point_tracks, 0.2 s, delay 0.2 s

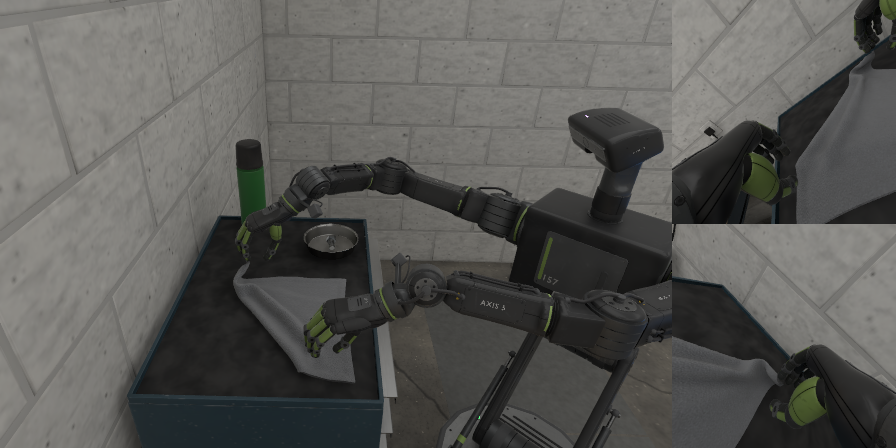R -190 76 1076, -23 88 41, -92 -6 -39, 31, tips 15 24 124, 21 70 125, 4 70 125, -12 70 122, -27 71 110. L -18 223 826, -38 81 44, 92 30 23, 30, tips 15 -25 124, 21 -69 125, 4 -70 125, -13 -70 122, -27 -72 109. Camera 673, 2 -87 -49
0: (264.8, 210.1, 1.027)
1: (266.7, 254.7, 1.086)
2: (246.2, 254.0, 1.066)
3: (0.015, 0.024, 0.124)
4: (0.021, 0.070, 0.125)
5: (0.004, 0.070, 0.125)
6: (-0.012, 0.070, 0.122)
7: (-0.027, 0.071, 0.110)
10: (350.8, 295.0, 0.773)
11: (337.8, 345.9, 0.832)
12: (313.0, 339.6, 0.821)
13: (0.015, -0.025, 0.124)
14: (0.021, -0.069, 0.125)
15: (0.004, -0.070, 0.125)
16: (-0.013, -0.070, 0.122)
17: (-0.027, -0.072, 0.109)

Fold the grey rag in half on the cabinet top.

0: (302.8, 213.2, 1.012)
1: (306.3, 258.1, 1.071)
2: (285.5, 257.3, 1.058)
4: (0.021, 0.069, 0.125)
5: (0.004, 0.069, 0.125)
6: (-0.012, 0.069, 0.122)
10: (355.0, 298.2, 0.769)
11: (347.4, 349.5, 0.829)
12: (321.9, 344.3, 0.821)
15: (0.004, -0.069, 0.125)
17: (-0.028, -0.071, 0.110)
